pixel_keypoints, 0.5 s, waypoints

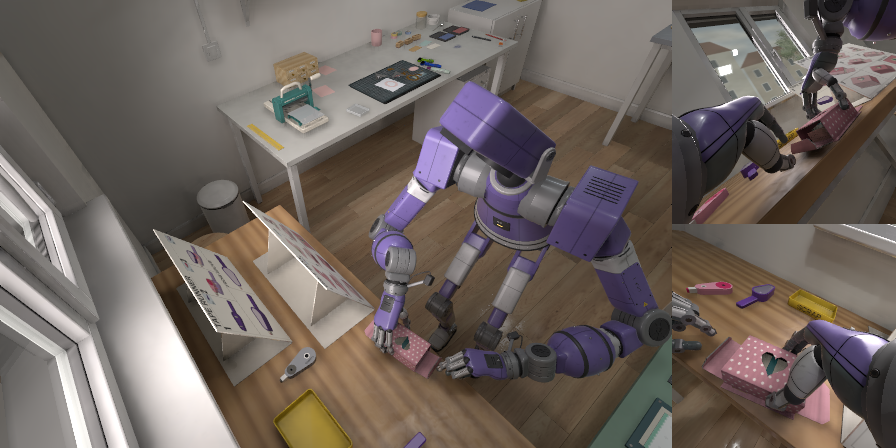R 171 313 1011, 30 79 54, -64 59 -50, 71, tips 16 3 124, 21 90 126, 5 90 125, -12 90 122. L 281 373 943, -71 50 50, 71 47 53, 12, tips 15 -27 124, 15 -64 126, 6 -44 74, -10 -40 66. Base. Camera 1001, -9 -68 -73

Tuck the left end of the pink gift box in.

R551625500569653497552684504t499515500i500493500m500496500r500498500 L644692520606717514602714518t501496500i501505500m500500501r500499500 B500500500
